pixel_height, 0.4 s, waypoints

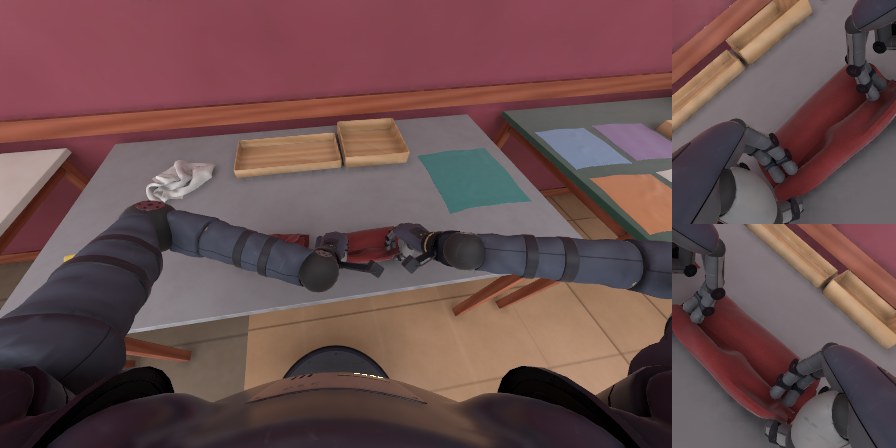R 165 558 305, -13 99 5, -39 -9 92, 20, tips 15 30 125, 24 64 126, 6 65 125, -10 40 65, -22 40 57. L 14 558 283, 11 99 8, -9 9 -99, 21, tips 15 -29 124, 24 -64 125, 6 -65 125, -10 -40 65, -21 -39 58. Base. Head 0 54. Camera 584, 0 81 58, 100 0 0

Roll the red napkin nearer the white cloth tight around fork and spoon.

R397256033485500497502t500499500i499501499m500500500r500500501l500500502 L342264033486500498501t500500500i499500499m500500500r500500501l500500501 B500500500
